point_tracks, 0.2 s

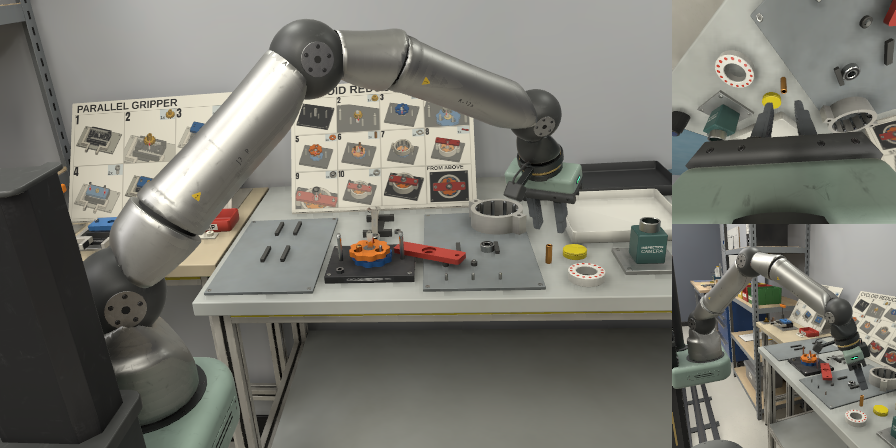R 368 -3 1064, 32 72 62, -79 -16 60, 30. Base. Camera 518, -10 -92 -39
0: (540.9, 167.5, 0.989)
1: (563.2, 223.8, 1.049)
2: (534.7, 219.1, 1.078)
base: (0.000, 0.000, 0.000)

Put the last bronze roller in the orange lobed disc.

0: (540.0, 175.2, 0.995)
1: (562.3, 230.8, 1.054)
2: (533.9, 225.9, 1.084)
